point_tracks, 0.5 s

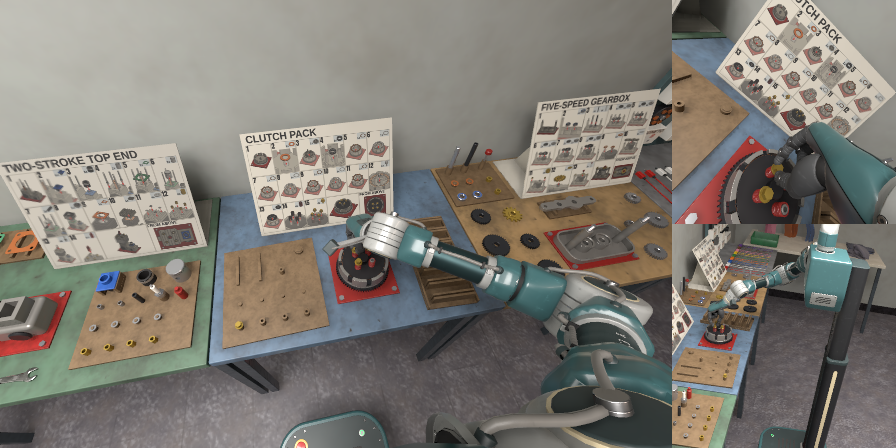R 51 59 739, 1 59 81, -27 -78 57, 0, tips 12 36 124, 23 54 125, 6 45 63, -10 43 56, -22 42 51. Base. Head -11 53. Camera 1527, 0 -60 -80
0: (357.5, 217.7, 0.643)
1: (356.1, 249.0, 0.734)
2: (353.7, 242.6, 0.745)
3: (0.012, 0.036, 0.124)
4: (0.023, 0.054, 0.125)
5: (0.006, 0.045, 0.063)
6: (-0.010, 0.043, 0.056)
7: (-0.022, 0.042, 0.051)
base: (0.000, 0.000, 0.000)
head: (-0.192, 0.924)

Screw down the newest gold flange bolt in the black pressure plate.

0: (356.3, 217.7, 0.642)
1: (354.6, 249.1, 0.733)
2: (353.2, 242.6, 0.745)
3: (0.026, 0.060, 0.114)
4: (0.020, 0.036, 0.116)
5: (0.006, 0.044, 0.063)
6: (-0.010, 0.042, 0.056)
base: (0.000, 0.000, 0.001)
